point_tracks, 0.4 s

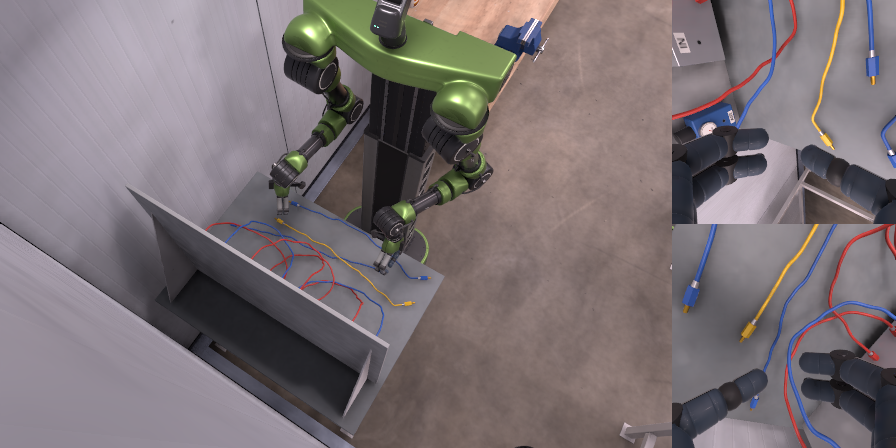R -204 -60 1894, -9 70 71, 18 71 -68, 25, tips 0 -22 130, 12 20 131, -12 20 130. L 173 157 1756, -15 84 52, 61 -33 72, 25, tips 0 22 130, 12 -20 131, -12 -20 131. Base. Camera 2692, -3 -42 -91
0: (280.7, 182.5, 1.809)
1: (279.5, 202.8, 1.910)
2: (280.8, 211.1, 1.879)
3: (0.000, -0.022, 0.130)
4: (0.012, 0.020, 0.131)
5: (-0.012, 0.020, 0.130)
10: (392.7, 239.9, 1.693)
11: (388.7, 266.0, 1.772)
12: (381.7, 271.2, 1.739)
13: (0.000, 0.022, 0.130)
14: (0.012, -0.020, 0.131)
15: (-0.012, -0.020, 0.131)
base: (0.000, 0.000, 0.000)

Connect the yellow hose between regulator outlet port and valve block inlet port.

0: (285.8, 187.0, 1.856)
1: (282.8, 203.5, 1.963)
2: (281.1, 212.2, 1.934)
3: (0.000, -0.022, 0.129)
4: (0.012, 0.020, 0.130)
5: (-0.012, 0.021, 0.130)
10: (404.4, 248.3, 1.740)
11: (406.2, 270.5, 1.827)
12: (402.6, 278.6, 1.795)
15: (-0.012, -0.021, 0.131)
